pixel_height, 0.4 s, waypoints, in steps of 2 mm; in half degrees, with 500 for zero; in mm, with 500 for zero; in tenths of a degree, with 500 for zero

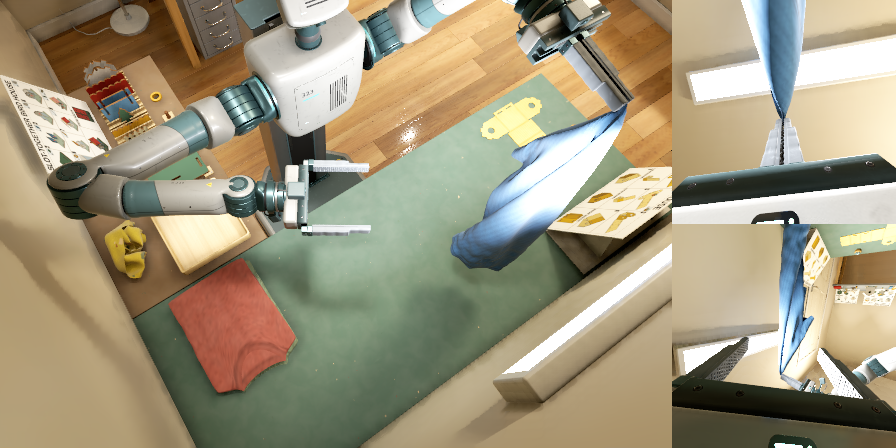R 66 873 390, 100 2 0, 0 -4 100, 128. L 435 573 421, 51 11 -86, 86 0 51, 3. Base. Camera 1452, 1 94 35, 100 -1 0

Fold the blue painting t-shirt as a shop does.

R375208272501520525500 L625136433500502499503 B500500500
